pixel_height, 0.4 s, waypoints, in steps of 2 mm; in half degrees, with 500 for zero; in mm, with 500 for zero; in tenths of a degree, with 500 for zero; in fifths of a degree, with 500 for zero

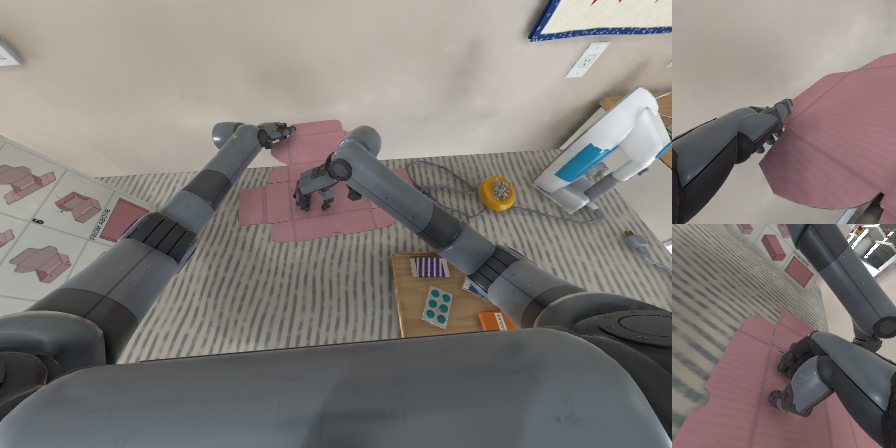R -55 541 382, 1 100 2, -100 1 9, 29, tips 18 24 123, 26 70 124, 6 70 124, -15 70 121. L -187 586 650, 26 95 18, -17 23 -96, 0, tips 67 -95 79, 27 -81 105, 6 -85 111, -16 -79 105. Base. Head -5 59. Camera 1465, 0 86 51, 100 0 0

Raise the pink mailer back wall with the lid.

R315208455499500499503t504500501i501506501m500500500r500500500 L282159421498500500500t500499500i500500500m500500500r500500500 B500500500 E500499
